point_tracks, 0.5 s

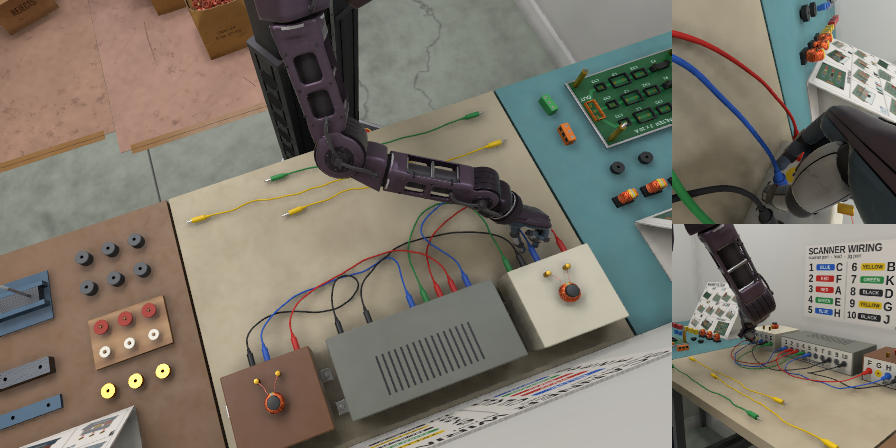R 392 43 956, 24 82 52, 94 -33 8, 7, tips 12 25 105, 13 54 106, 6 36 63, -8 34 55, -18 34 48. Base. Camera 965, -5 -36 -93
0: (526.1, 193.9, 0.893)
1: (521.6, 246.4, 0.955)
2: (533.9, 242.0, 0.957)
3: (0.012, 0.025, 0.105)
4: (0.013, 0.054, 0.106)
5: (0.006, 0.036, 0.063)
6: (-0.008, 0.034, 0.055)
7: (-0.018, 0.034, 0.048)
base: (0.000, 0.000, 0.000)

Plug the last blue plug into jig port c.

0: (526.4, 193.6, 0.893)
1: (523.6, 245.5, 0.955)
2: (532.5, 242.3, 0.956)
3: (0.013, 0.031, 0.104)
4: (0.014, 0.048, 0.105)
7: (-0.017, 0.033, 0.050)
